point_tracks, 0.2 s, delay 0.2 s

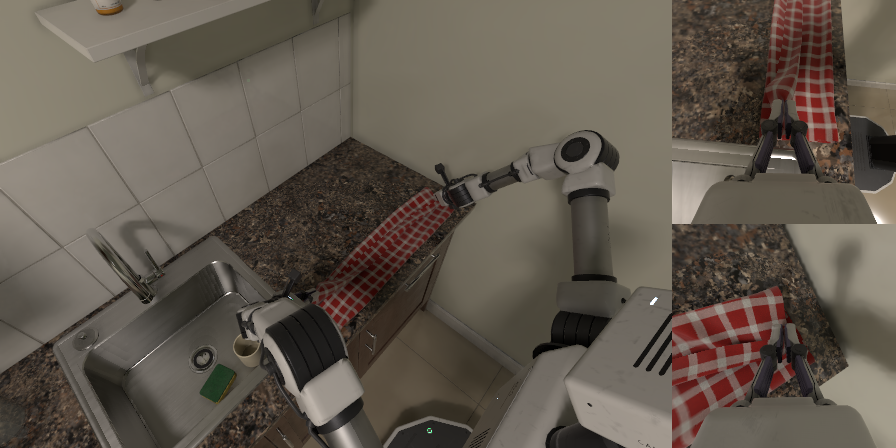R 366 -101 1219, -3 -5 100, 89 -46 0, 3. L -64 195 939, 53 -8 85, 77 47 -43, 2. Camera 1835, -3 -64 -76
0: (450.3, 193.4, 1.099)
1: (435.2, 196.2, 1.219)
2: (440.9, 193.2, 1.219)
10: (282.9, 306.8, 0.837)
11: (314.6, 296.4, 0.934)
12: (308.7, 291.9, 0.943)

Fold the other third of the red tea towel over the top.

0: (450.2, 193.4, 1.099)
1: (434.8, 196.3, 1.219)
2: (441.2, 193.1, 1.219)
10: (275.9, 297.8, 0.850)
11: (306.1, 287.9, 0.950)
12: (300.6, 284.1, 0.958)
